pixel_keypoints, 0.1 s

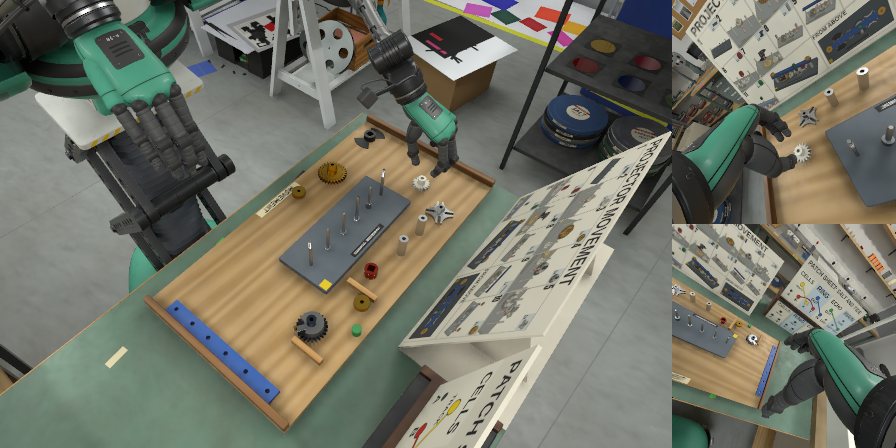R -207 -109 587, -1 61 79, 71 56 -42, 96, tips 15 -12 123, 21 106 124, 4 106 125, -13 107 122, -28 104 102. L 175 -116 917, 3 64 77, -81 -43 39, 29, tips 15 -25 125, 24 -69 126, 6 -69 126, -10 -40 66, -21 -39 60. Base. Camera 724, 1 -61 -79

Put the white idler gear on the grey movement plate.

R303236500 L594335503577404501596417504t500500500i500501500m500500500r500500500l500500499 B500500500
